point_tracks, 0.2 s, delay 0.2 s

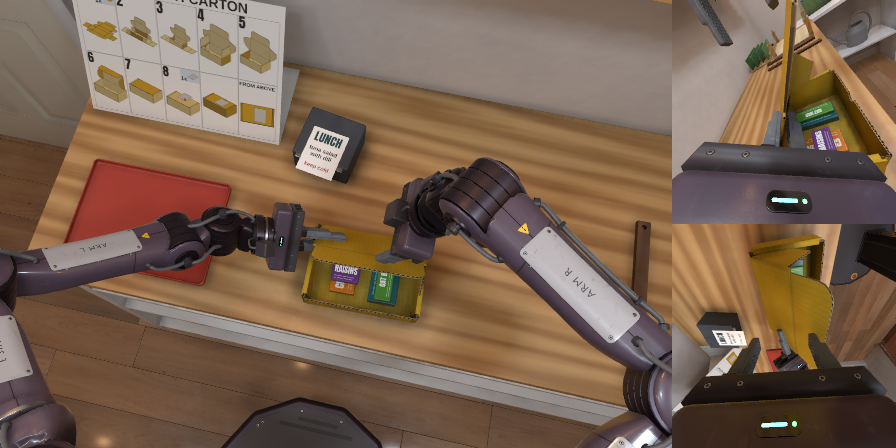R 84 17 930, -35 22 91, -23 92 -31, 69. L 3 31 1045, 95 9 29, -18 94 29, 8. Base. Camera 2023, 0 -32 -95
0: (424.7, 215.8, 0.821)
1: (393.4, 207.9, 0.944)
2: (382.3, 259.9, 0.916)
10: (270.3, 234.8, 1.010)
11: (335.1, 248.0, 1.049)
12: (338.0, 233.2, 1.040)
base: (0.000, 0.000, 0.000)

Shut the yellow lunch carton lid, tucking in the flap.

0: (410.5, 212.3, 0.827)
1: (382.0, 204.8, 0.951)
2: (370.9, 256.5, 0.923)
10: (269.9, 234.9, 1.011)
11: (335.1, 246.1, 1.048)
12: (337.1, 235.6, 1.043)
